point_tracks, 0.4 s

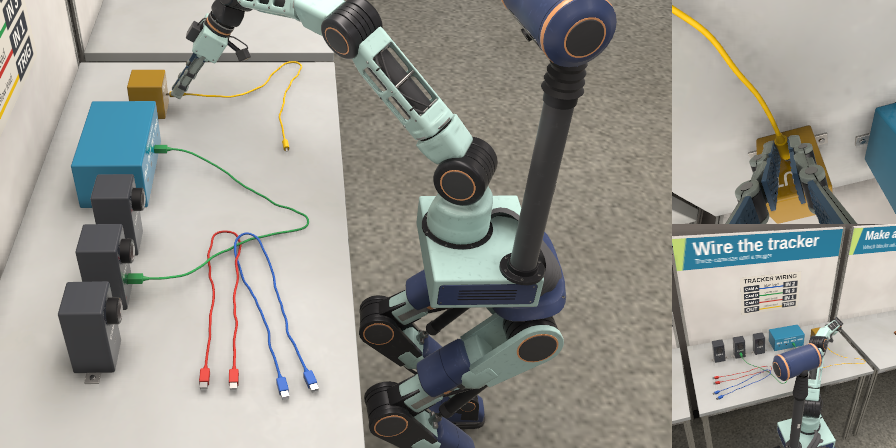R -367 -321 2007, -56 65 52, 4 65 -76, 13. Base. Camera 1988, 2 -76 -65
0: (203.2, 48.0, 1.945)
1: (179.4, 82.9, 2.019)
2: (178.1, 90.2, 1.994)
base: (0.000, 0.000, 0.000)

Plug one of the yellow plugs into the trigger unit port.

0: (199.1, 48.2, 1.944)
1: (175.1, 84.4, 2.014)
2: (174.3, 88.9, 1.998)
